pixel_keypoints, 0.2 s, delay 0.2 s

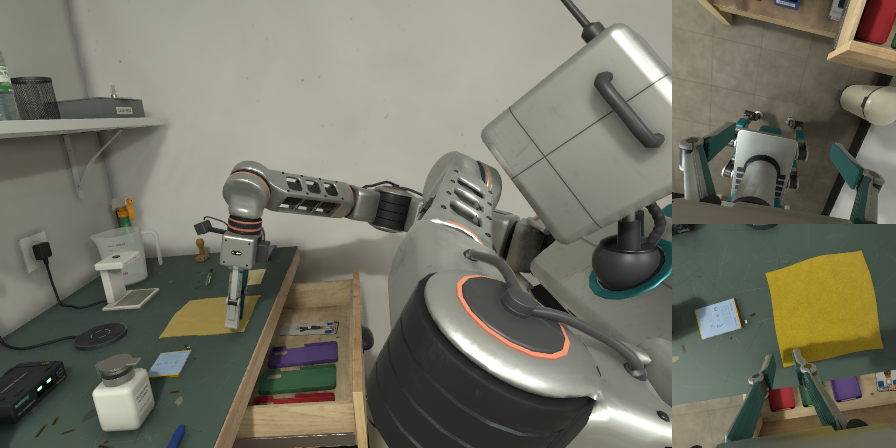R -203 183 851, -16 96 25, 2 -25 97, 30. L 197 207 604, 14 96 24, 4 -25 97, 144. Camera 1266, -10 -96 -25

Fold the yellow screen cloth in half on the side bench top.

R407566505397657505403639504 L631599499622669499655771499
